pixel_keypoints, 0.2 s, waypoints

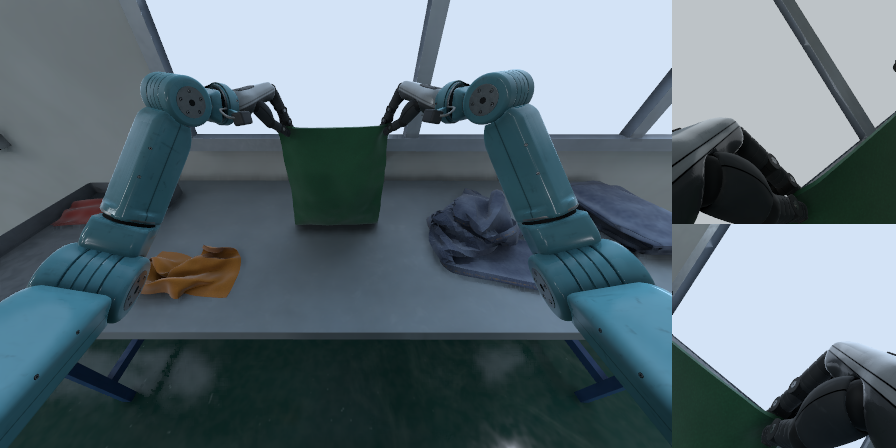R 116 -224 512, -42 31 85, -25 -94 21, 0, tips 14 38 126, 21 50 126, 4 50 125. L -113 -222 512, 42 30 85, -25 95 -21, 0, tips 15 -37 126, 21 -50 126, 2 -52 126. Base. Head 0 40. Camera 500, 0 -77 -64

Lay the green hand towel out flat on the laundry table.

R589300498t504534484i498479490m501491495 L410302496t504465484i498521490m502512494 B500500500
